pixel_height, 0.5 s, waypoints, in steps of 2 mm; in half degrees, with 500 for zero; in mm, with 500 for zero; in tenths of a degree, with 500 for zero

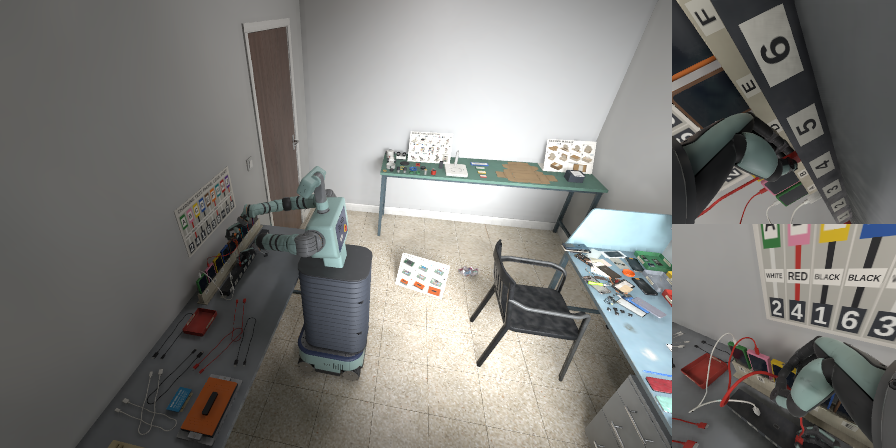R -604 1120 1514, 2 70 -71, -100 8 5, 0, tips 15 32 90, 16 43 91, 6 37 54. L -598 1319 1554, -31 37 -88, 95 4 -31, 2, tips 10 -30 104, 15 -45 105, 2 -45 106. Base. Camera 2147, -1 55 83, 100 1 0

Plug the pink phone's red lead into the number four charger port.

R231240513500500500501t500503499i501497498m500500500 L241259421502500498509t500505500i502494500m501493500 B500500500
